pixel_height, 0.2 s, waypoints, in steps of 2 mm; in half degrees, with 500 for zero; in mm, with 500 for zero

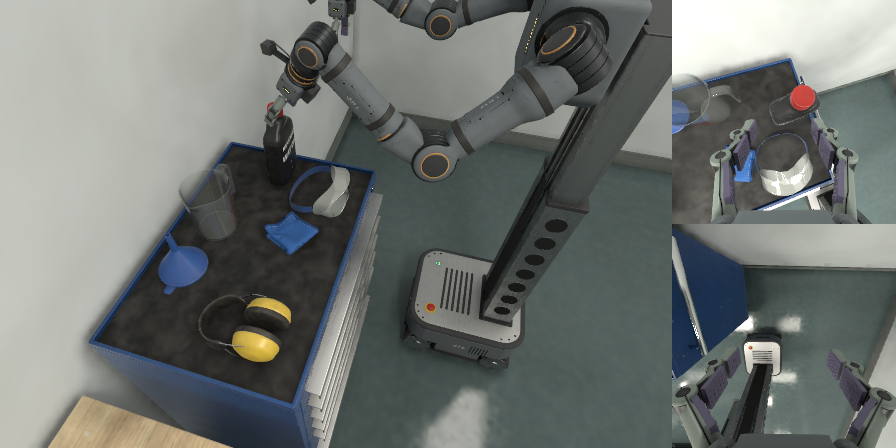R 10 648 1279, 0 100 0, 29 0 96, 106. L -128 573 818, -40 85 35, 55 -8 83, 72. Camera 1789, 0 77 64, 100 0 0

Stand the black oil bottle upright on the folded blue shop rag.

R339043570 L281099613497519508500
